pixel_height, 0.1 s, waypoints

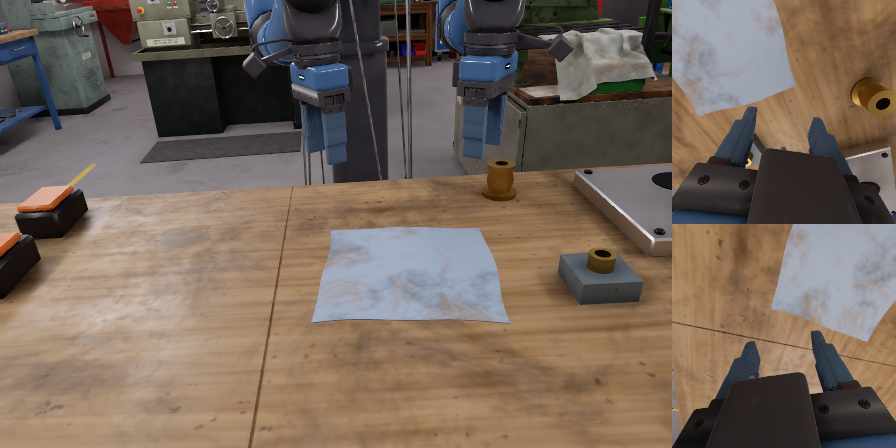R -31 253 735, 2 100 -4, 44 -4 -90, 62. L 197 252 720, -2 100 -4, 57 4 82, 62. Camera 402, -3 46 89, 100 6 0

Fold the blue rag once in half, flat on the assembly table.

R333147149500476501500 L477142150499526499500
